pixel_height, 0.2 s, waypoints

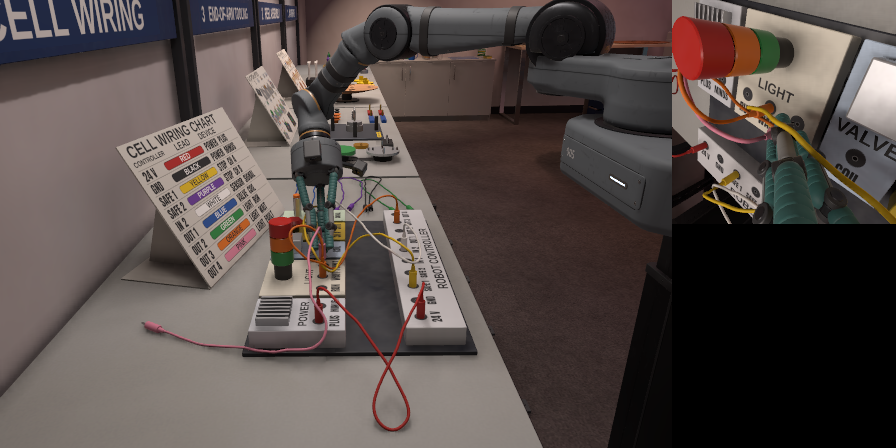R -33 397 889, 6 74 -67, -82 42 39, 16. Base. Camera 475, -1 37 93, 100 2 0

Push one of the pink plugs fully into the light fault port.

R321246072500500500493 B500500500
